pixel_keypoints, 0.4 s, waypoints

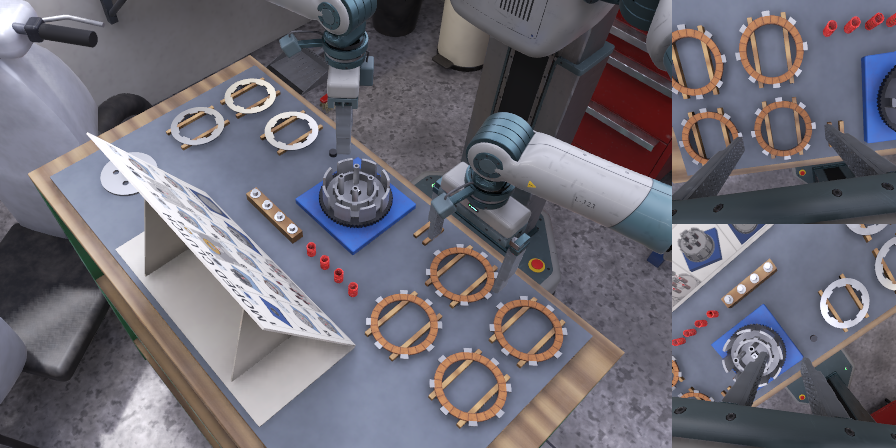R 15 -159 1072, 1 60 80, 6 -80 60, 55. L 214 53 995, 1 59 81, -67 -60 44, 128. Camera 909, -1 -59 -81

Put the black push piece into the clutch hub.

R497292593496380592499348579 L642481500596506500664590500
